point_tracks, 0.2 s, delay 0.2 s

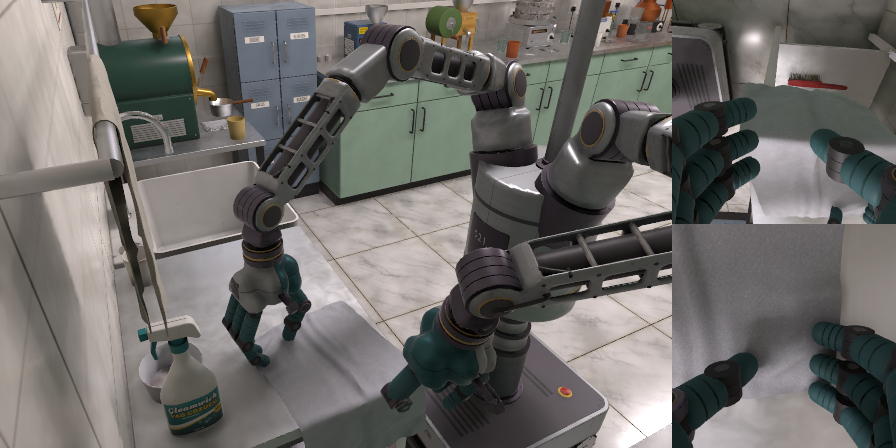R -148 267 1116, 0 85 52, -82 30 -49, 56, tips 0 -43 232, 37 41 234, 0 41 234, -37 41 234. L 164 317 909, -13 68 72, -87 27 -41, 56, tips 0 44 232, 37 -41 235, 0 -40 234, -37 -40 234. Camera 1695, 0 -86 -52
0: (267.2, 298.0, 1.053)
1: (285.3, 331.1, 1.134)
2: (256.6, 344.9, 1.097)
3: (0.000, -0.043, 0.232)
4: (0.037, 0.041, 0.234)
5: (0.000, 0.041, 0.234)
6: (-0.037, 0.041, 0.234)
10: (440.1, 360.6, 0.822)
11: (405.6, 399.0, 0.893)
12: (437.7, 382.7, 0.924)
13: (0.000, 0.044, 0.232)
14: (0.037, -0.041, 0.235)
15: (0.000, -0.040, 0.234)
16: (-0.037, -0.040, 0.234)

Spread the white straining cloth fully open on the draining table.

0: (267.3, 298.9, 1.055)
1: (285.6, 331.8, 1.136)
2: (256.8, 345.7, 1.099)
4: (0.037, 0.042, 0.235)
6: (-0.037, 0.042, 0.234)
10: (436.9, 337.4, 0.824)
11: (407.6, 383.3, 0.889)
12: (431.8, 358.3, 0.931)
13: (0.000, 0.044, 0.231)
14: (0.037, -0.041, 0.234)
15: (0.000, -0.041, 0.234)
